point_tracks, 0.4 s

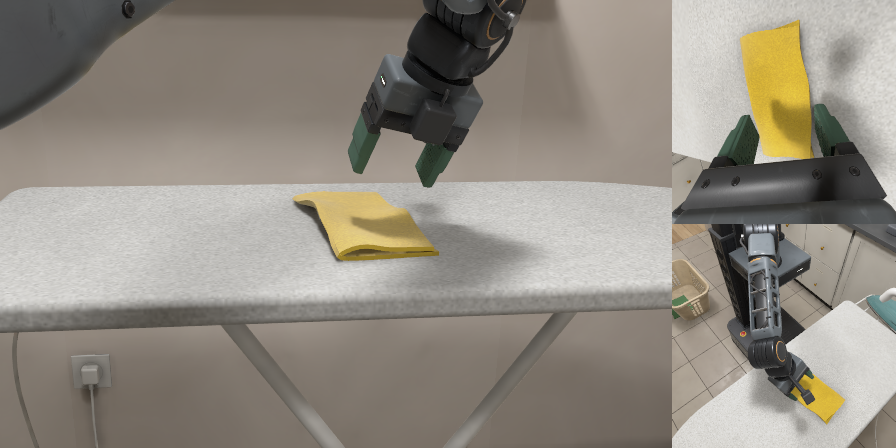R 61 -66 757, -34 74 58, 93 16 34, 69. Camera 1123, 2 -95 -30
0: (441.4, 61.0, 0.687)
1: (353.6, 152.0, 0.742)
2: (430.1, 168.3, 0.772)

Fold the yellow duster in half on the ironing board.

0: (481.7, 13.2, 0.631)
1: (390.4, 134.1, 0.668)
2: (491.7, 139.7, 0.713)
